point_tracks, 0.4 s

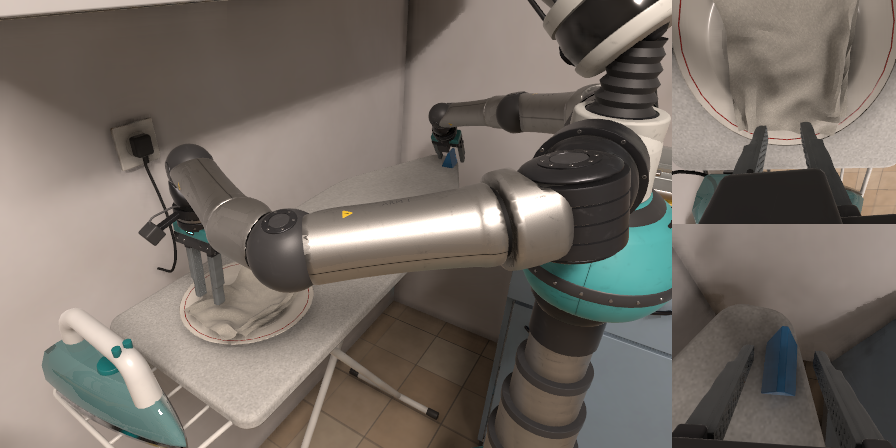R 367 -214 1420, 34 36 87, 87 21 -44, 60. L -217 118 766, 0 89 46, 85 24 -46, 32. Camera 1435, -3 -87 -50
0: (445.4, 135.8, 1.316)
1: (438.1, 154.0, 1.437)
2: (462.7, 157.7, 1.403)
10: (199.2, 230.5, 0.711)
11: (219.9, 296.8, 0.754)
12: (197.9, 287.1, 0.778)

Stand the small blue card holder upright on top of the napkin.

0: (445.6, 135.4, 1.315)
1: (438.1, 153.8, 1.436)
2: (462.8, 157.5, 1.401)
10: (199.5, 230.6, 0.711)
11: (220.2, 296.9, 0.754)
12: (198.1, 287.2, 0.778)
